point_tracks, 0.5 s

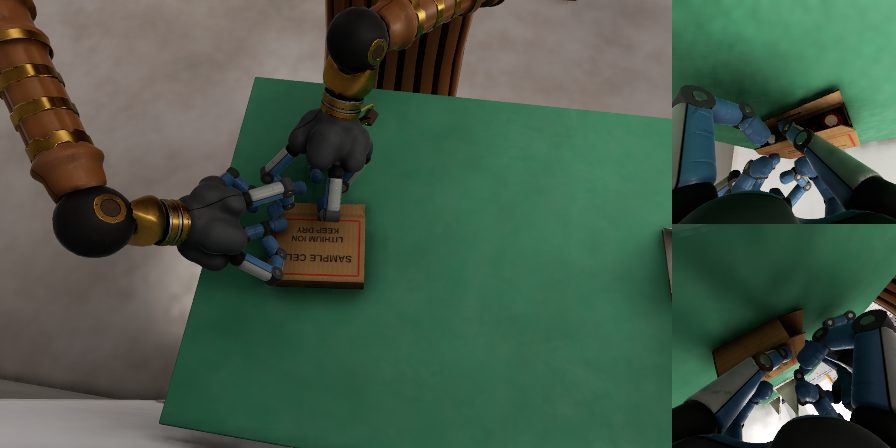R -94 1 709, 62 1 78, 65 -56 -51, 11, tips 0 4 176, 34 0 133, 0 35 132, -34 0 132. L -35 -28 749, -22 76 61, 96 6 27, 17, tips 0 2 180, 35 0 132, 0 -34 132, -34 0 132. Base. Camera 708, -3 -38 -93
0: (215.7, 222.3, 0.615)
1: (271.9, 228.6, 0.717)
2: (283.2, 217.9, 0.701)
3: (0.000, 0.004, 0.176)
4: (0.034, 0.000, 0.133)
5: (0.000, 0.035, 0.132)
6: (-0.034, 0.000, 0.132)
10: (329.9, 146.1, 0.676)
11: (325.2, 207.4, 0.754)
12: (304.4, 205.9, 0.744)
13: (0.000, 0.002, 0.180)
14: (0.035, 0.000, 0.132)
15: (0.000, -0.034, 0.132)
16: (-0.034, 0.000, 0.132)
base: (0.000, 0.000, 0.000)

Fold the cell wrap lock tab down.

0: (218.8, 223.3, 0.623)
1: (268.5, 234.1, 0.733)
2: (290.4, 213.7, 0.702)
3: (0.000, -0.026, 0.189)
4: (0.034, 0.000, 0.132)
6: (-0.034, 0.000, 0.133)
10: (327.4, 142.2, 0.679)
11: (324.0, 207.0, 0.749)
12: (305.2, 207.5, 0.736)
13: (0.000, 0.000, 0.178)
